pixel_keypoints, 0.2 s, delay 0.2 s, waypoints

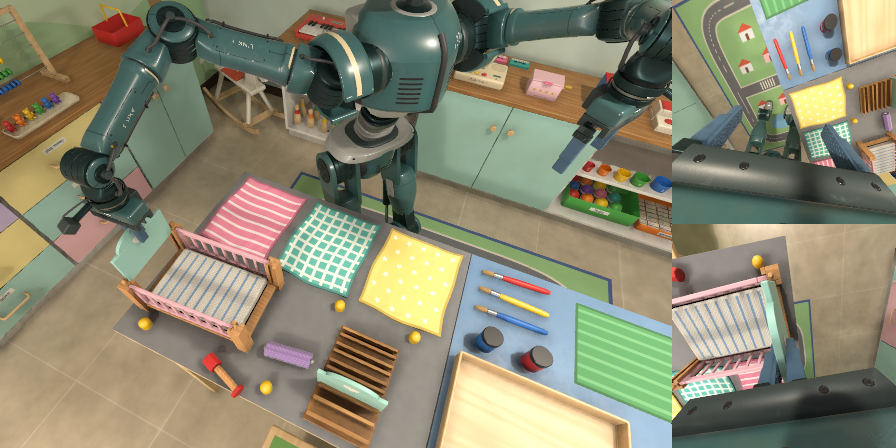R -439 25 763, -5 58 81, -94 -31 16, 8. L 450 -129 629, -4 59 81, -84 43 -35, 110. Base. Camera 846, 4 -59 -81

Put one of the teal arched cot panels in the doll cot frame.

R279466504308519504300514503 L789308500 B500500500
